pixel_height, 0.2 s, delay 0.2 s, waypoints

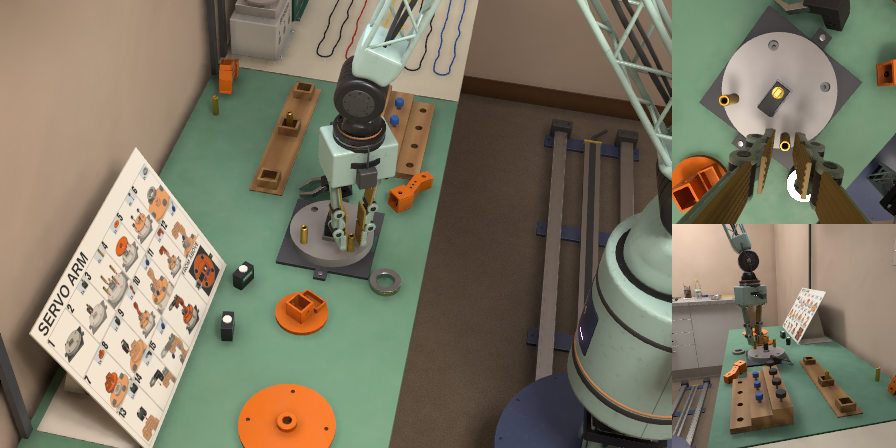R 75 1265 1246, -1 100 0, 95 1 31, 26. Base. Camera 1339, 3 71 71, 100 -4 0

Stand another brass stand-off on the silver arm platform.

R350213121500501499500
